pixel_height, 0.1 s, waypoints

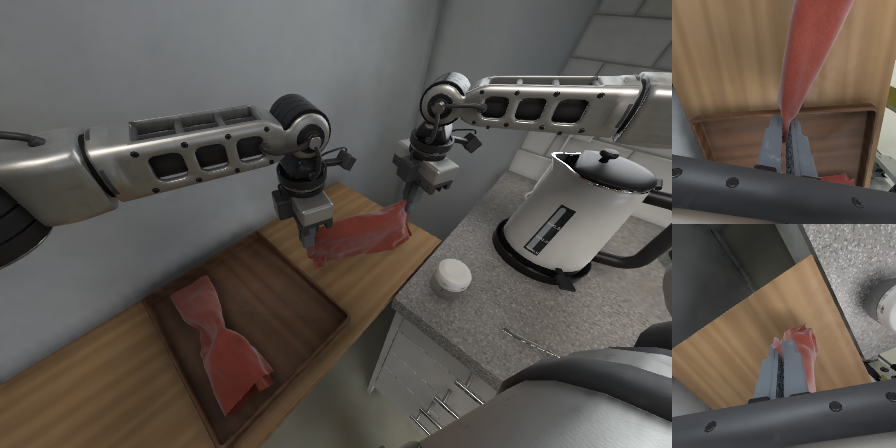R 153 339 399, -5 100 3, 45 5 -89, 3. L -54 339 303, -4 100 3, 45 5 -89, 7. Base. Head -22 45. Camera 442, 0 71 71, 100 0 0

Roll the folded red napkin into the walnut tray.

R408205105501506501497 L302235104501506502498 B500500500 E500500
